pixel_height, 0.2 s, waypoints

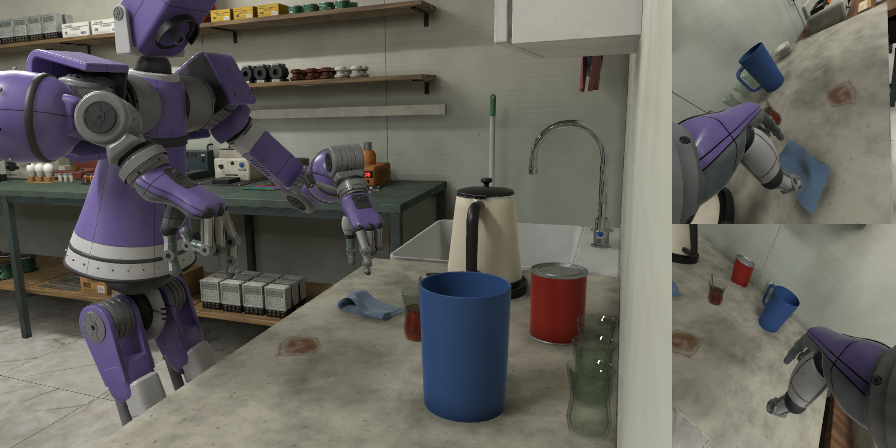R -185 210 789, 0 100 0, 97 0 -22, 41, tips 15 8 124, 15 85 125, 7 43 74, -10 40 66. L 35 318 1179, -1 100 -1, -35 1 94, 41, tips 15 -8 124, 15 -85 126, 7 -43 74, -10 -40 66. Camera 415, -1 20 98, 100 4 0

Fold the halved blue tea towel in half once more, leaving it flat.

R201266205500500500499t500500500i500500500m500500500r500500500 L366243128500500500499t500500500i500500500m500500500r500500500
